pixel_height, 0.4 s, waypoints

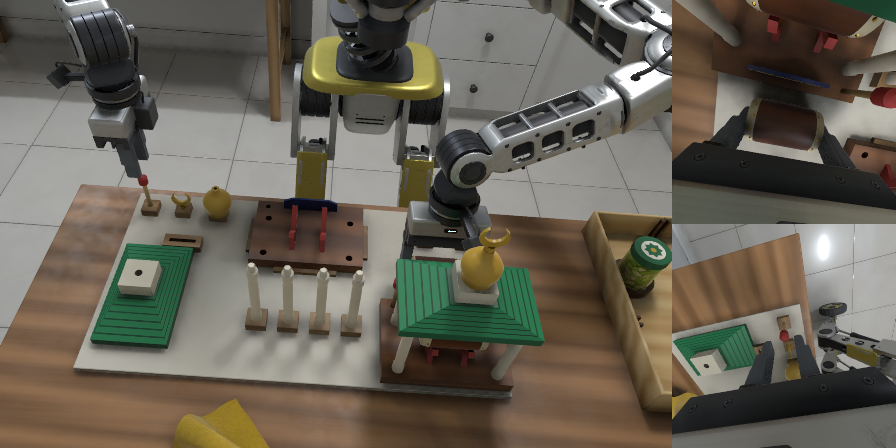R -273 578 608, 0 100 0, 4 0 100, 29. L 192 663 475, -1 98 -17, -100 0 4, 84. Base. Camera 701, 5 76 65, 100 -6 0

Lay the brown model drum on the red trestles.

L436263061500500500477 B500500500
